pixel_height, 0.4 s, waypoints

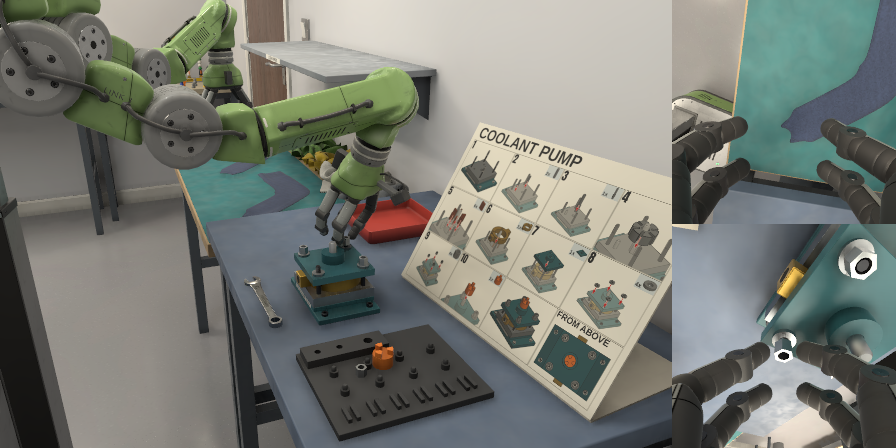R 1 384 908, -31 93 21, -57 0 -82, 19, tips 19 -18 146, 18 17 146, -18 17 146, -18 -18 146. L -280 312 1434, 0 100 0, 86 0 51, 55, tips 19 35 146, 18 -36 146, -18 -35 147, -18 35 146. Base. Camera 481, 0 38 93, 100 1 0

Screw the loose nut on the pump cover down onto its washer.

R337232098500395500500t500500500i500500500m500500500r500500500 L225123170t500500500i500499500m500500500r500500500 B500500500
